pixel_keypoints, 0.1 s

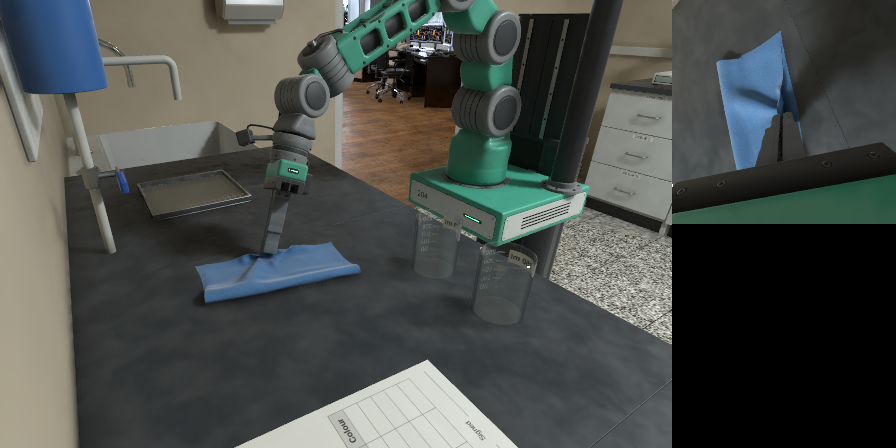R -114 38 717, -21 98 1, -33 -8 94, 2. Camera 375, 0 -90 -44

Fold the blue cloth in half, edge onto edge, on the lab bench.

R448430500435533488431529512
